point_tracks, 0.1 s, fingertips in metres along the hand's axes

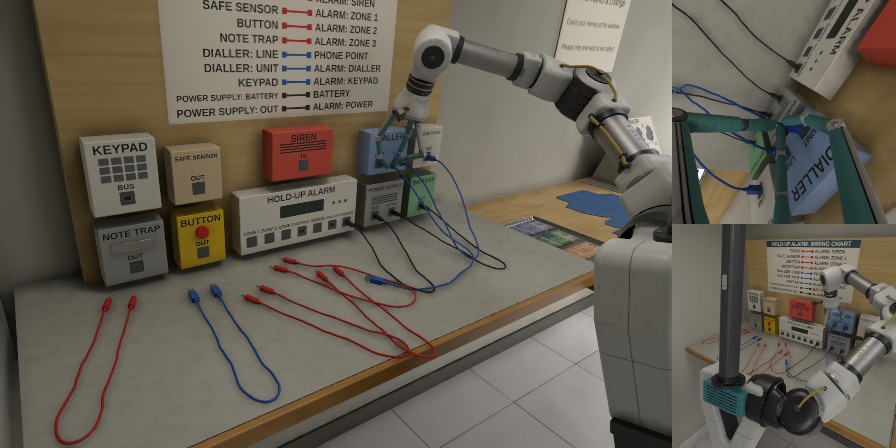R 134 -145 1145, -24 75 62, -51 -64 58, 10, tips 0 -19 167, 4 1 196, -11 0 198. Base. Camera 495, 5 -92 -39
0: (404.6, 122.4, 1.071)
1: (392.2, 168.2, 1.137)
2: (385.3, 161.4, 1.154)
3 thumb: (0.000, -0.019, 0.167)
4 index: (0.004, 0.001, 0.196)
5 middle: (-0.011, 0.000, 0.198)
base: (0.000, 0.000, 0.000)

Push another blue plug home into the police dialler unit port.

0: (404.9, 122.2, 1.070)
1: (391.3, 167.0, 1.139)
2: (386.7, 162.5, 1.150)
4 index: (0.002, 0.003, 0.194)
5 middle: (-0.009, 0.000, 0.196)
